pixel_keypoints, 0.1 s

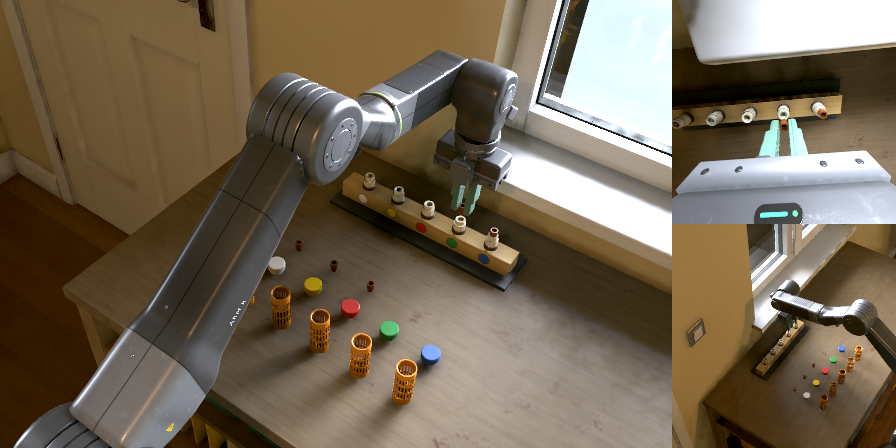R 211 -33 1231, -3 71 70, 81 43 -40, 12. Base. Camera 940, 3 -71 -70

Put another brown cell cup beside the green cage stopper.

R631394488613474488626485490
